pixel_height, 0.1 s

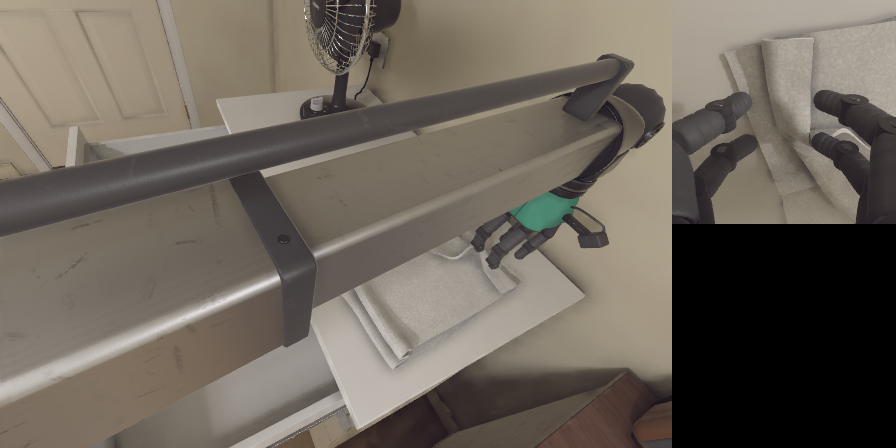R 333 384 307, 0 100 -1, -92 0 -39, 44, tips 19 -30 147, 18 30 147, -18 30 146, -18 -30 146. Camera 602, 9 75 66, 99 -12 0

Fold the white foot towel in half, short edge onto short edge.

R509239246500500500501t500500500i500500500m500500500r500500500
